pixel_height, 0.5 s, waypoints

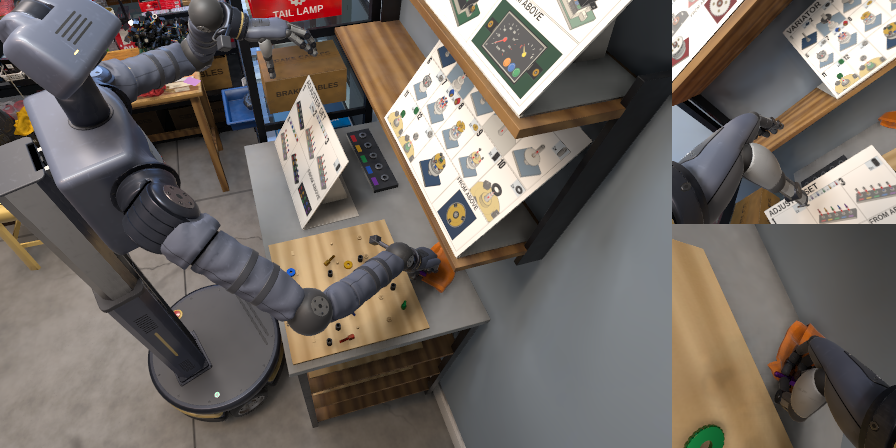R 242 1082 597, 14 98 -13, 71 0 71, 0, tips 17 37 106, 19 54 107, 7 44 65, -10 42 58, -21 41 53. L -112 590 917, 40 91 9, -89 41 -21, 96, tips 15 12 123, 21 -106 124, 4 -106 125, -13 -107 122, -28 -104 102. Base. Camera 1082, -1 81 58, 100 1 0

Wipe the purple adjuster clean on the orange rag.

R423269000500500500500t501503499i500497499m500500500r500500500l500500500 L292062491500500500500 B500500500
